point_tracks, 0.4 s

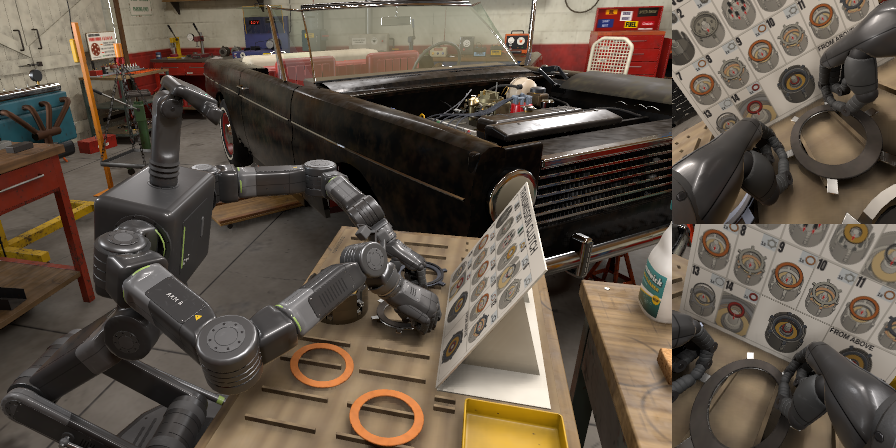R 178 215 1047, 11 75 65, 96 8 -25, 0, tips 18 40 106, 19 50 107, 7 44 69, -10 41 61, -21 40 55. L 171 173 1163, 3 98 17, -95 -3 30, 0, tips 17 -40 106, 19 -50 107, 7 -44 68, -10 -41 60, -21 -41 55. Base. Camera 642, -3 -92 -40
0: (418.5, 286.1, 0.969)
1: (413.8, 322.9, 1.050)
2: (423.2, 324.1, 1.045)
3: (0.018, 0.040, 0.106)
4: (0.019, 0.050, 0.107)
5: (0.007, 0.044, 0.069)
6: (-0.010, 0.041, 0.061)
7: (-0.021, 0.040, 0.055)
10: (407.3, 246.7, 1.142)
11: (403.2, 295.8, 1.166)
12: (411.6, 296.4, 1.160)
13: (0.017, -0.040, 0.106)
14: (0.019, -0.050, 0.107)
15: (0.007, -0.044, 0.068)
16: (-0.010, -0.041, 0.060)
17: (-0.021, -0.041, 0.055)
base: (0.000, 0.000, 0.000)

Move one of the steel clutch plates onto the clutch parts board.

0: (418.6, 287.5, 0.970)
1: (413.7, 324.2, 1.051)
2: (423.1, 325.5, 1.046)
3: (0.017, 0.042, 0.105)
4: (0.020, 0.049, 0.106)
5: (0.007, 0.044, 0.068)
10: (407.4, 246.2, 1.144)
11: (403.6, 295.0, 1.169)
12: (412.0, 295.6, 1.163)
13: (0.018, -0.042, 0.105)
14: (0.020, -0.048, 0.106)
15: (0.007, -0.044, 0.069)
16: (-0.010, -0.041, 0.061)
17: (-0.021, -0.040, 0.055)
